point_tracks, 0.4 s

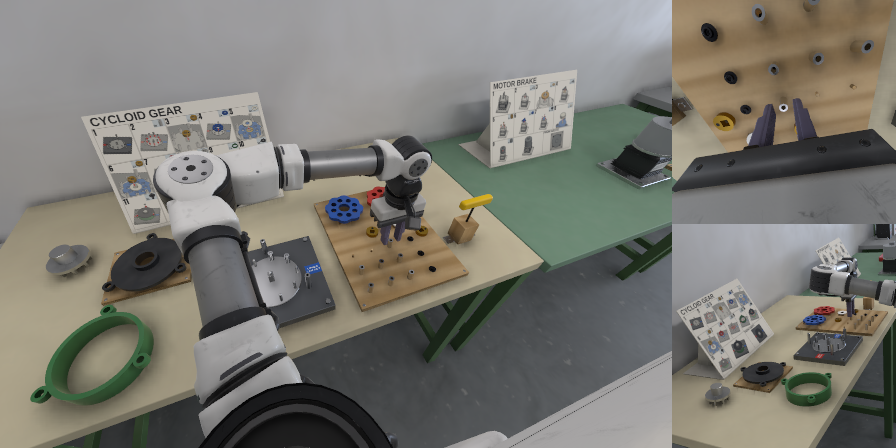R 136 33 666, -1 70 71, -94 24 -24, 26. Base. Camera 534, 0 -70 -72
0: (398.5, 199.1, 0.580)
1: (398.3, 233.9, 0.672)
2: (381.7, 238.6, 0.661)
base: (0.000, 0.000, 0.000)

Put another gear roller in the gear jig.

0: (397.9, 202.3, 0.587)
1: (393.2, 237.6, 0.675)
2: (386.0, 239.7, 0.670)
